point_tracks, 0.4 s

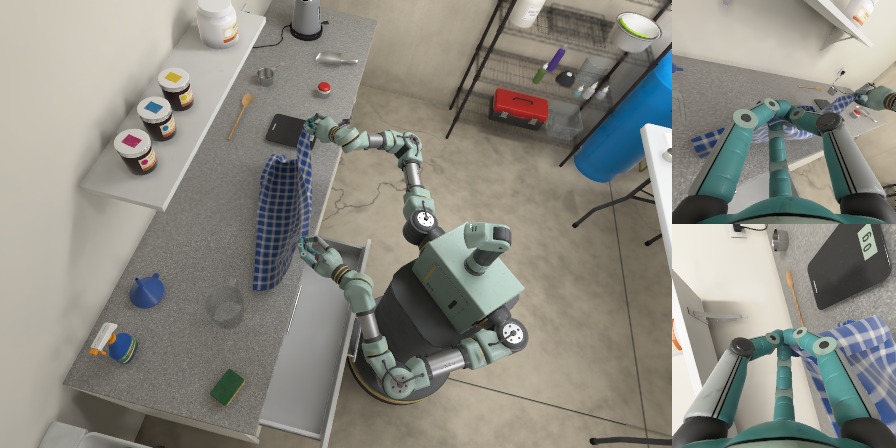R -101 -390 1596, -63 -42 65, -24 91 35, 0, tips 0 -6 147, 6 2 146, -8 5 148. L -101 57 1299, -71 -57 42, 39 -81 -43, 3, tips 0 7 146, 9 6 145, 7 -8 145. Camera 2348, 10 -50 -86
0: (328.3, 130.6, 1.518)
1: (309.5, 119.6, 1.593)
2: (308.4, 124.7, 1.600)
3: (0.000, -0.006, 0.147)
4: (0.006, 0.002, 0.146)
5: (-0.008, 0.005, 0.148)
10: (329.7, 264.2, 1.249)
11: (304.1, 238.1, 1.295)
12: (301.5, 243.9, 1.304)
13: (0.000, 0.007, 0.146)
14: (0.009, 0.006, 0.145)
15: (0.007, -0.008, 0.145)

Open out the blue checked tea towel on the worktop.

0: (314.2, 117.9, 1.470)
1: (292.9, 99.6, 1.519)
2: (288.6, 115.6, 1.539)
3: (0.000, 0.023, 0.126)
4: (-0.027, -0.015, 0.115)
5: (0.027, -0.016, 0.115)
10: (321.8, 261.1, 1.220)
11: (298.2, 228.6, 1.251)
12: (290.9, 244.2, 1.280)
13: (0.000, -0.020, 0.126)
14: (-0.027, 0.016, 0.115)
15: (0.031, 0.019, 0.113)
